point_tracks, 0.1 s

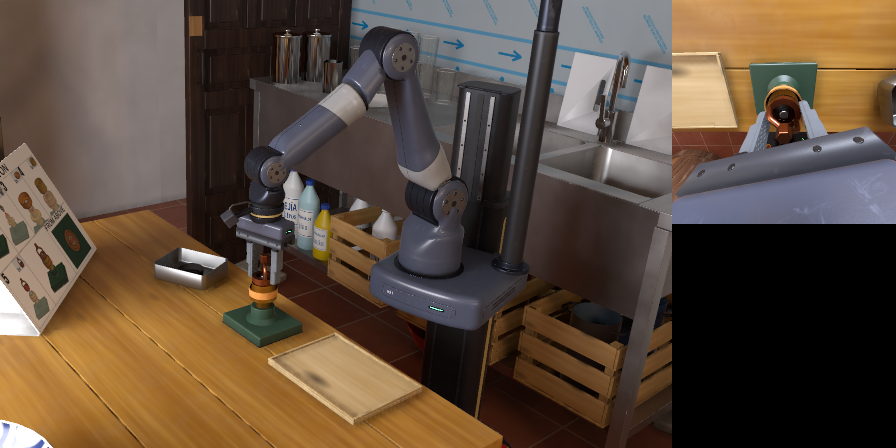R -144 100 1546, -6 93 36, -84 -25 49, 45. Camera 786, 6 -93 -36
0: (264.8, 217.0, 1.503)
1: (276.2, 277.4, 1.530)
2: (250.4, 268.4, 1.562)

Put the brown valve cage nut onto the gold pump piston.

0: (264.4, 217.8, 1.502)
1: (272.0, 278.2, 1.529)
2: (253.8, 269.2, 1.563)
